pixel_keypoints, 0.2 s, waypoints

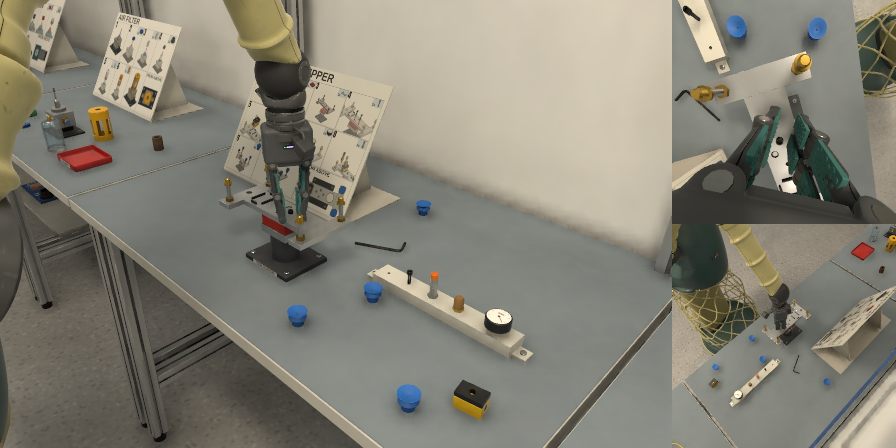R -78 -28 981, 2 90 43, -98 10 -16, 21. Camera 576, -1 -87 -48

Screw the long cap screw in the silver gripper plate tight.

R451374502468471505443477497
